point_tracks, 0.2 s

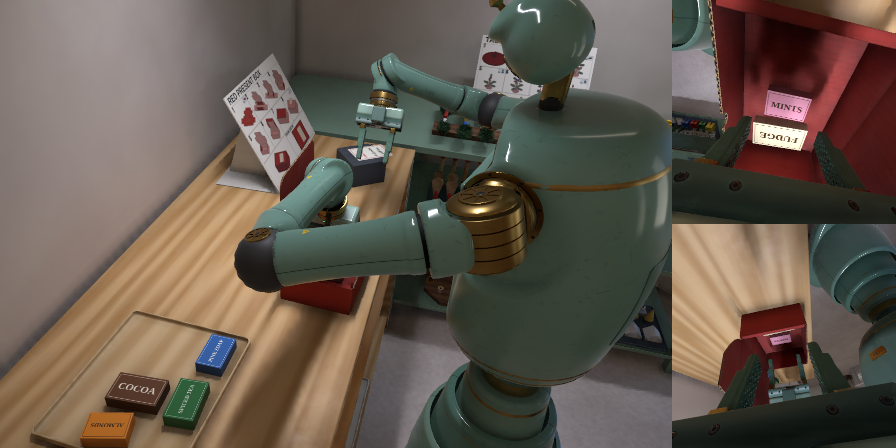R 89 -166 1309, -19 98 0, 97 19 -18, 55. L -7 47 1181, 3 65 76, -95 -21 22, 74. Base. Camera 1597, 5 -82 -56
0: (381.0, 107.2, 1.309)
1: (356.6, 152.7, 1.316)
2: (386.6, 157.9, 1.302)
10: (329.7, 208.2, 1.089)
11: (311.9, 239.9, 1.191)
12: (352.5, 249.2, 1.170)
base: (0.000, 0.000, 0.000)

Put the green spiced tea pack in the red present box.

0: (381.0, 107.2, 1.309)
1: (356.5, 152.7, 1.315)
2: (386.6, 157.9, 1.302)
10: (327.9, 205.0, 1.040)
11: (306.9, 237.0, 1.147)
12: (357.4, 252.7, 1.110)
